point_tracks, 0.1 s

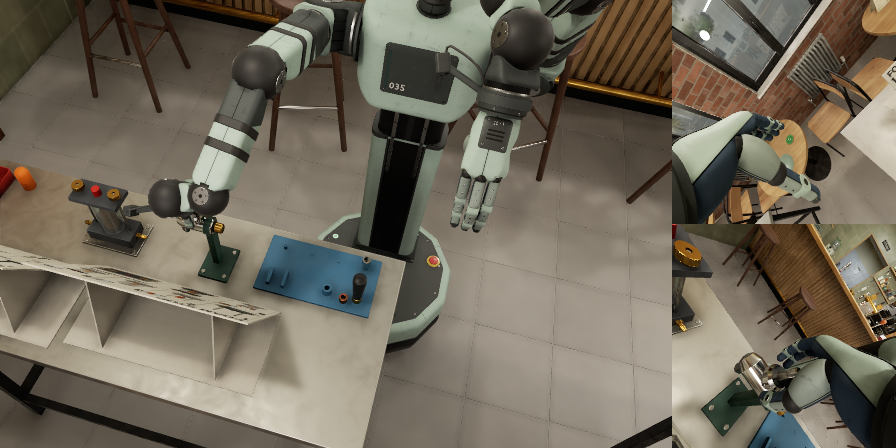R -293 -23 1144, -3 57 82, 11 -81 57, 45, tips 12 10 104, 20 68 105, 5 68 105, -8 34 55. L 172 -42 737, -4 57 82, 27 -79 56, 81, tips 13 10 103, 18 -89 104, 3 -89 105, -11 -90 102. Base. Camera 1126, 4 -57 -82
0: (182.3, 174.5, 1.045)
1: (189.5, 224.5, 1.125)
2: (197.4, 199.3, 1.162)
3: (0.012, 0.010, 0.104)
4: (0.020, 0.068, 0.105)
5: (0.005, 0.068, 0.105)
6: (-0.008, 0.034, 0.055)
10: (488.1, 127.6, 0.638)
11: (468.6, 163.9, 0.765)
12: (458.4, 220.9, 0.709)
13: (0.013, 0.010, 0.103)
14: (0.018, -0.089, 0.104)
15: (0.003, -0.089, 0.105)
16: (-0.011, -0.090, 0.102)
base: (0.000, 0.000, 0.000)

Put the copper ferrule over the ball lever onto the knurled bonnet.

0: (179.7, 166.9, 1.027)
1: (187.2, 218.3, 1.107)
2: (195.3, 192.8, 1.144)
3: (0.013, 0.011, 0.104)
10: (488.0, 127.7, 0.638)
11: (468.7, 163.9, 0.765)
12: (458.4, 220.9, 0.709)
